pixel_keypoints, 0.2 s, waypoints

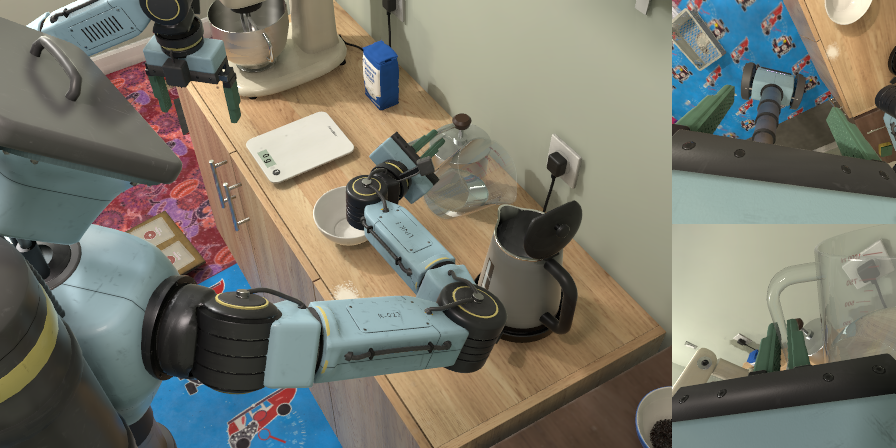R 175 -149 1372, 60 -55 58, 67 75 2, 9. L -215 -183 1214, 7 66 75, 95 18 -25, 110. Camera 2056, -7 -66 -75

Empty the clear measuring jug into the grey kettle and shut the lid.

R569421487603361486610374488 L347232500
